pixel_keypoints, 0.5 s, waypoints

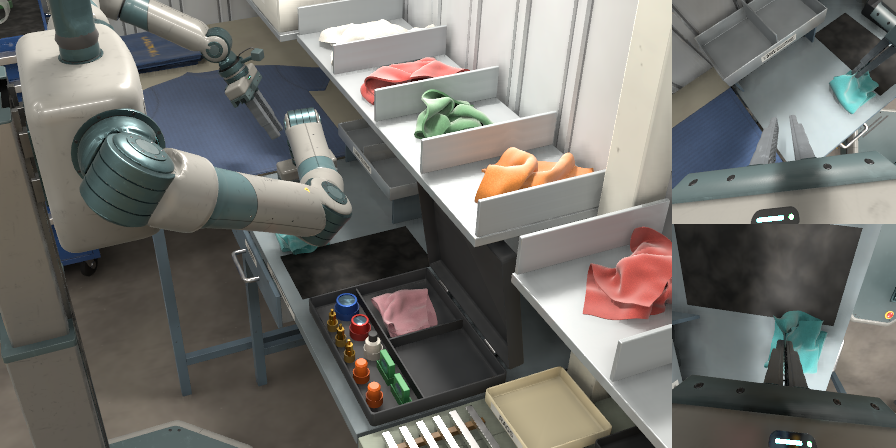R -56 -16 1975, 6 76 65, -94 27 -22, 4. L -153 -235 2117, 52 74 43, -16 57 -80, 22. Base. Camera 1191, -2 -81 -58

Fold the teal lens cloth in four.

R482441511484501510478503510 L412302500437365500441354500 B500500500
